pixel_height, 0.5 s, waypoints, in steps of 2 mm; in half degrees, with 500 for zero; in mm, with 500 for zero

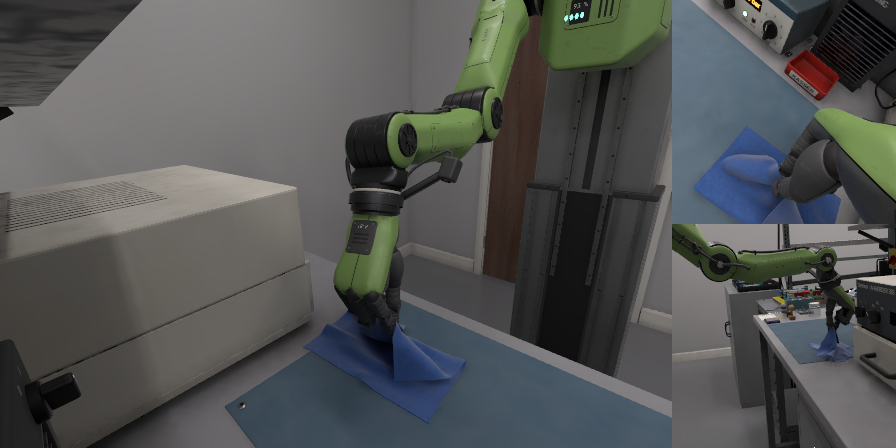R 51 258 361, 23 96 17, -55 27 -79, 0, tips 14 38 125, 17 51 126, 6 45 65, -10 42 57. Camera 1182, -2 32 95, 100 7 0

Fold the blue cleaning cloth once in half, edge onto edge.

R389322462506463511501t502511497i501492497m500500500r500500500
